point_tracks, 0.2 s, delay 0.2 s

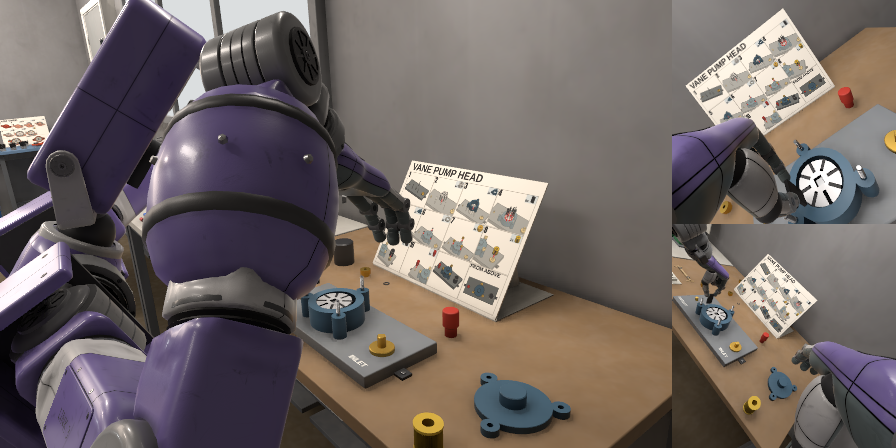R 10 43 510, 7 95 29, 59 -27 76, 96, tips 16 -32 111, 21 125 112, 4 125 113, -13 126 109. L -43 78 994, 7 95 30, -82 22 -52, 7, tips 15 -31 124, 16 -60 125, 7 -45 62, -10 -43 56. Base. Camera 517, -7 -95 -30
0: (336.3, 148.4, 0.476)
1: (308.9, 286.1, 0.466)
2: (374.6, 247.7, 0.554)
3: (0.016, -0.032, 0.111)
4: (0.021, 0.125, 0.112)
5: (0.004, 0.125, 0.113)
6: (-0.013, 0.126, 0.109)
10: (308.2, 204.0, 0.958)
11: (307.7, 263.6, 0.987)
12: (318.9, 260.1, 1.001)
13: (0.015, -0.031, 0.124)
14: (0.016, -0.060, 0.125)
15: (0.007, -0.045, 0.062)
16: (-0.010, -0.043, 0.056)
base: (0.000, 0.000, 0.000)

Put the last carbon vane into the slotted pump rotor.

0: (336.5, 148.4, 0.476)
1: (309.0, 286.1, 0.466)
2: (374.7, 247.6, 0.554)
3: (0.015, -0.032, 0.111)
4: (0.021, 0.125, 0.111)
5: (0.004, 0.126, 0.113)
10: (315.8, 222.0, 0.952)
11: (316.6, 281.0, 0.983)
12: (325.1, 278.1, 0.993)
13: (0.016, -0.044, 0.121)
14: (0.018, -0.047, 0.120)
